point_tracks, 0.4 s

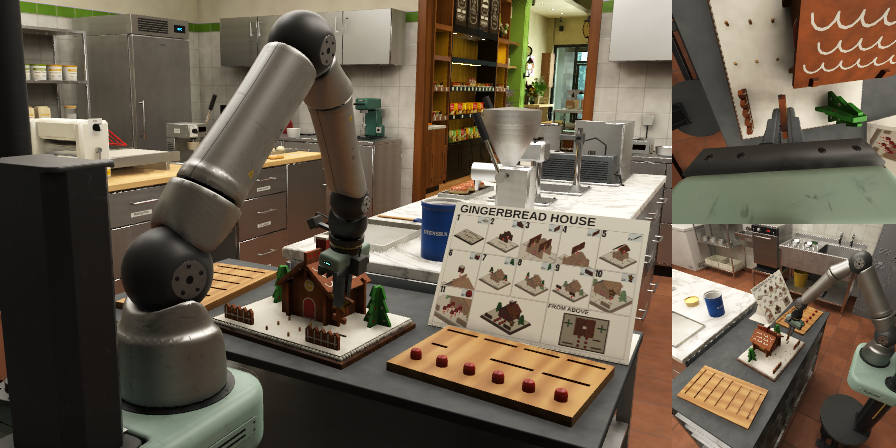R 10 155 1337, -7 90 43, 61 -30 73, 8. Base. Camera 525, 1 -98 -20
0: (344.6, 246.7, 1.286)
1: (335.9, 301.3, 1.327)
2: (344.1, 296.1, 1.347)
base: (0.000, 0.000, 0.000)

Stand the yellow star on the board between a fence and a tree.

0: (344.0, 248.3, 1.286)
1: (336.7, 302.0, 1.330)
2: (342.7, 298.1, 1.345)
